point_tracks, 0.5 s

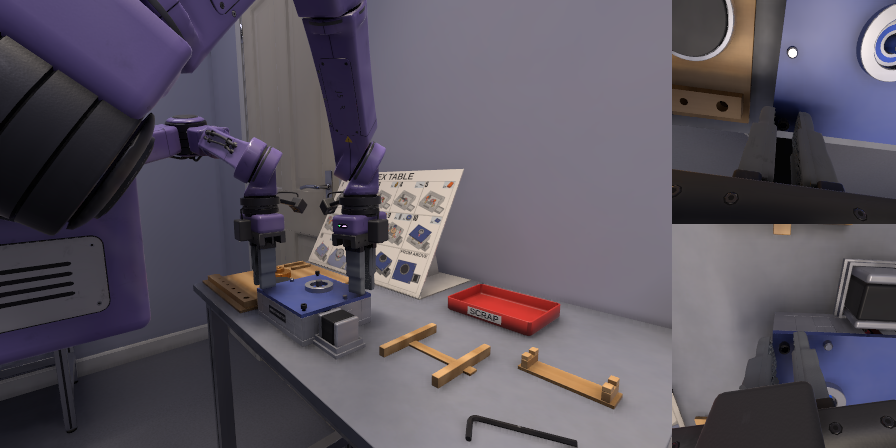R 44 104 577, 3 99 14, -64 12 -76, 19. L -132 102 616, 2 99 14, 57 10 -82, 18. Base. Camera 253, -2 -99 -14
0: (359.4, 214.0, 0.561)
1: (366.9, 280.1, 0.592)
2: (354.0, 285.9, 0.562)
10: (260.0, 213.6, 0.599)
11: (267.7, 280.7, 0.600)
12: (259.5, 275.8, 0.632)
base: (0.000, 0.000, 0.000)

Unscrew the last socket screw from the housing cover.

0: (359.2, 214.2, 0.561)
1: (363.8, 281.7, 0.584)
2: (356.9, 284.6, 0.569)
10: (259.9, 213.8, 0.600)
11: (265.5, 279.7, 0.608)
12: (261.4, 277.0, 0.624)
